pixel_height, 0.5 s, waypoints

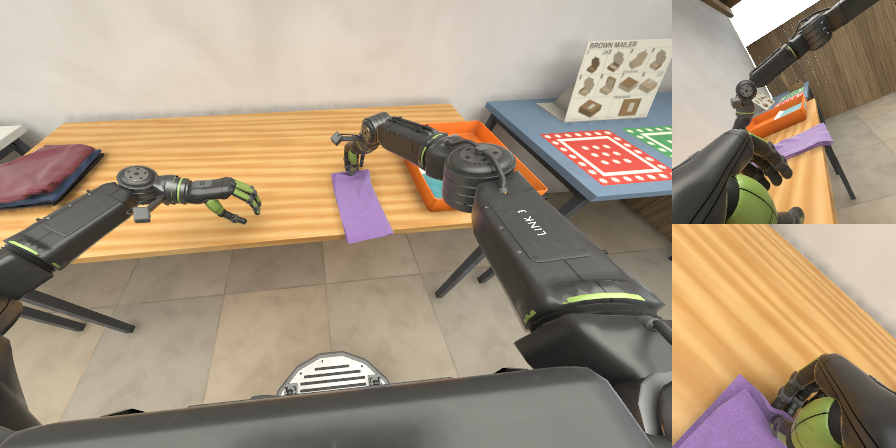R 51 499 620, -5 100 -8, -29 7 95, 3, tips 16 40 123, 21 58 125, 4 59 124, -12 58 122, -28 59 109. L -221 435 368, 54 84 -5, -81 50 -32, 31, tips 15 -24 124, 21 -70 125, 4 -70 125, -13 -70 122, -28 -73 109. Base. Head -5 52. Camera 527, 0 79 61, 100 0 0

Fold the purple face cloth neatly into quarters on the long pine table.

R349169032502505501526t499485502i500512501m500510501r500513500l501512500 L248214092500500500499t500500500i500501500m500499500r500499500l500499500 B500500500
